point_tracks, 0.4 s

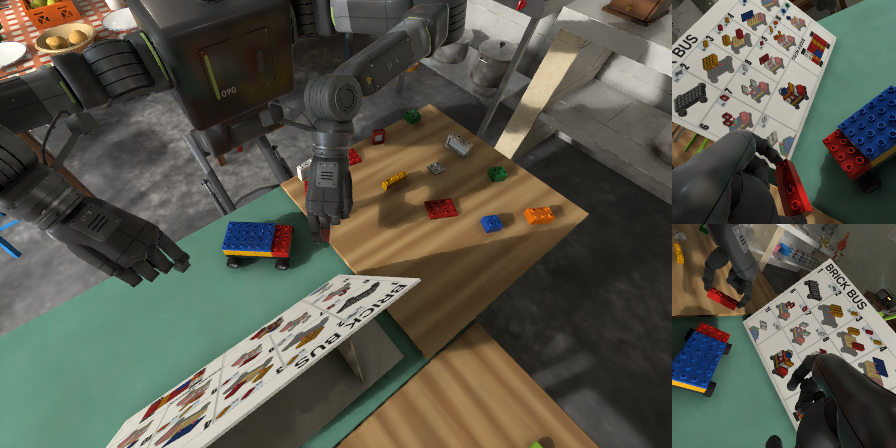R -266 57 478, 1 54 84, 94 28 -19, 35, tips 15 12 112, 15 81 113, 6 43 74, -10 40 66, -22 39 60. L -27 -4 600, 1 54 84, 8 -84 54, 37, tips 15 -11 124, 14 -83 125, 6 -44 64, -10 -41 57, -22 -41 52. Base. Camera 592, -1 -55 -84
0: (112.6, 216.0, 0.378)
1: (145.0, 255.1, 0.483)
2: (175.4, 265.9, 0.473)
3: (0.015, 0.012, 0.112)
4: (0.015, 0.081, 0.113)
5: (0.006, 0.043, 0.074)
6: (-0.010, 0.040, 0.066)
7: (-0.022, 0.039, 0.060)
10: (317.2, 179.4, 0.499)
11: (322.1, 208.6, 0.615)
12: (318.9, 233.7, 0.584)
13: (0.015, -0.011, 0.124)
14: (0.014, -0.083, 0.125)
15: (0.006, -0.044, 0.064)
16: (-0.010, -0.041, 0.057)
17: (-0.022, -0.041, 0.052)
base: (0.000, 0.000, 0.000)

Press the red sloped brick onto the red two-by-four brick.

0: (112.8, 216.2, 0.378)
1: (145.2, 255.3, 0.483)
2: (175.7, 266.1, 0.473)
5: (0.006, 0.044, 0.074)
6: (-0.010, 0.040, 0.065)
7: (-0.021, 0.039, 0.060)
10: (272.3, 186.1, 0.497)
11: (284.4, 217.3, 0.609)
12: (281.2, 236.2, 0.586)
13: (0.017, -0.043, 0.117)
14: (0.018, -0.051, 0.118)
15: (0.006, -0.045, 0.063)
16: (-0.011, -0.043, 0.056)
17: (-0.021, -0.041, 0.052)
